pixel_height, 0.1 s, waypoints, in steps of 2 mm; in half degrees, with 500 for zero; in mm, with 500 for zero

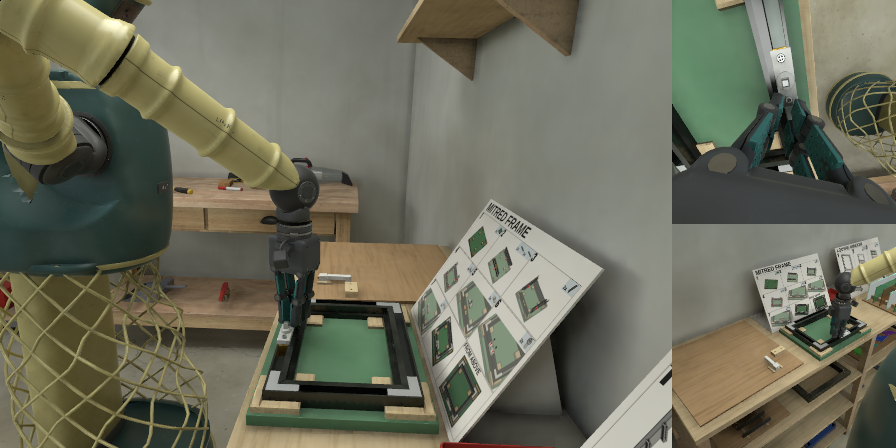R -68 362 744, 0 100 -1, -86 1 50, 14. Camera 1294, 1 25 97, 100 -3 0

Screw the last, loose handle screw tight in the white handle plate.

R285310466500402501500
